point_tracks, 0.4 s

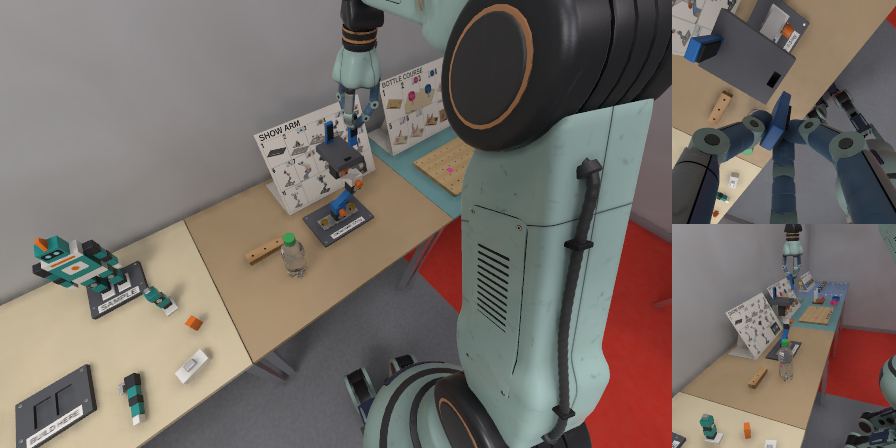R 41 -229 582, 0 57 82, 63 63 -45, 7, tips 0 -19 151, 6 4 146, -7 4 146. Base. Camera 780, 0 -58 -82
0: (356.7, 61.9, 0.483)
1: (349.3, 117.4, 0.588)
2: (357.3, 122.9, 0.576)
3: (0.000, -0.019, 0.151)
4: (0.006, 0.004, 0.146)
5: (-0.007, 0.004, 0.146)
base: (0.000, 0.000, 0.000)

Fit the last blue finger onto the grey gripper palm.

0: (357.1, 61.8, 0.484)
1: (350.5, 118.0, 0.587)
2: (356.5, 122.1, 0.578)
3: (0.000, 0.003, 0.142)
4: (-0.003, -0.012, 0.137)
5: (0.002, -0.012, 0.136)
base: (-0.005, -0.048, 0.079)
